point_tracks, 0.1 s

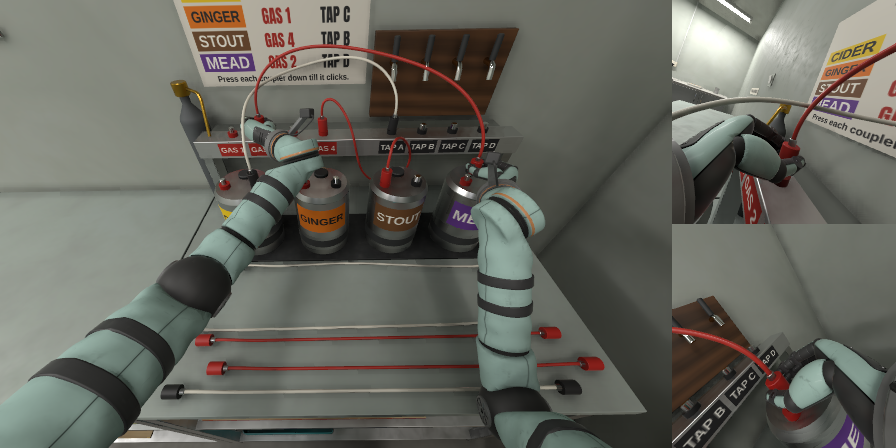R 297 -124 522, -26 -50 83, 97 -17 19, 17, tips 13 23 104, 18 51 106, 4 53 105. L -182 -243 601, -14 -52 85, 96 14 24, 11, tips 23 -29 103, 17 -54 105, 4 -52 105. Base. Head 0 32. Camera 533, -2 -70 -71
0: (527.0, 185.9, 0.423)
1: (468.5, 165.5, 0.519)
2: (483.4, 163.2, 0.526)
3: (0.013, 0.023, 0.104)
4: (0.018, 0.051, 0.106)
5: (0.004, 0.053, 0.105)
10: (253.0, 133.0, 0.499)
11: (266.6, 124.2, 0.604)
12: (253.2, 121.1, 0.597)
13: (0.023, -0.029, 0.103)
14: (0.017, -0.054, 0.105)
15: (0.004, -0.052, 0.105)
base: (0.000, 0.000, 0.000)
head: (-0.001, 0.557)

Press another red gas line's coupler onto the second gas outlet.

0: (526.9, 185.9, 0.423)
1: (471.6, 165.0, 0.520)
2: (480.3, 163.7, 0.525)
3: (0.015, 0.041, 0.099)
4: (0.017, 0.038, 0.102)
5: (0.004, 0.048, 0.103)
10: (253.3, 134.6, 0.500)
11: (264.5, 125.0, 0.604)
12: (255.9, 123.0, 0.599)
13: (0.019, -0.039, 0.101)
14: (0.016, -0.046, 0.103)
15: (0.004, -0.049, 0.104)
